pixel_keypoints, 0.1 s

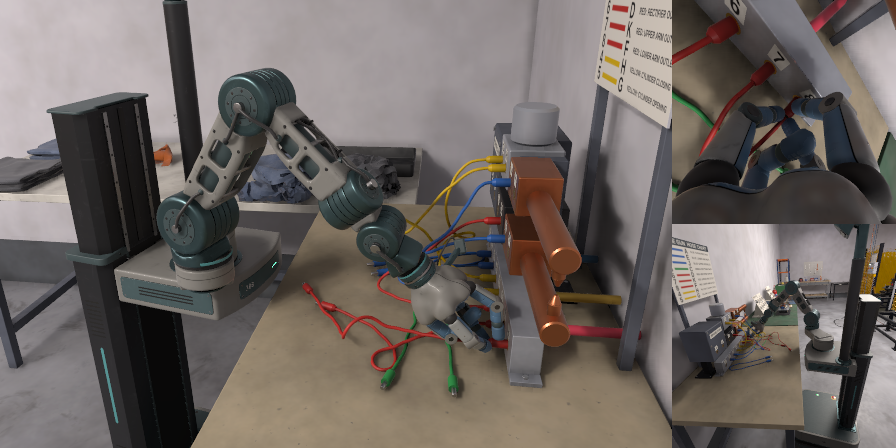R 248 198 982, 67 70 23, -8 38 -92, 1, tips 0 -12 159, 27 0 158, 0 9 156, 23 0 98. Base. Camera 601, -2 -93 -38

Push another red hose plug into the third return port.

R598601500641668498643677503t500508497i497500500m500485491r500500501 B500500500
